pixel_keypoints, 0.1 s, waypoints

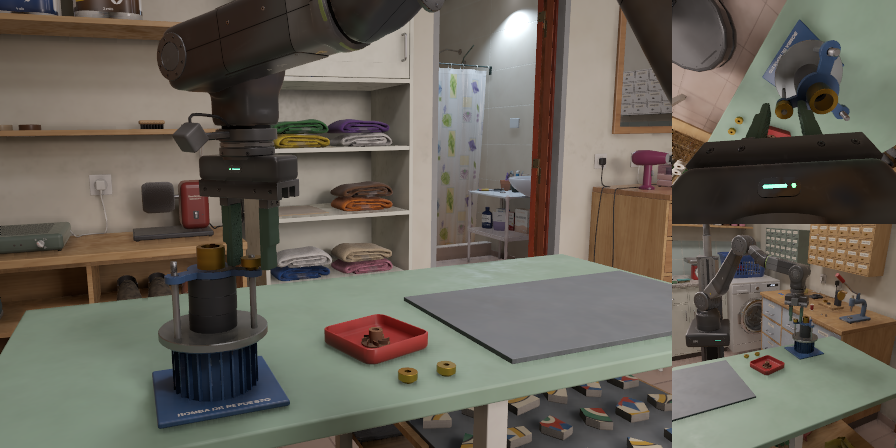R -101 39 675, 2 99 17, -88 -7 46, 39. Camera 318, -1 -99 -16

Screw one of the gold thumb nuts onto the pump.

R411397501439547521390548481
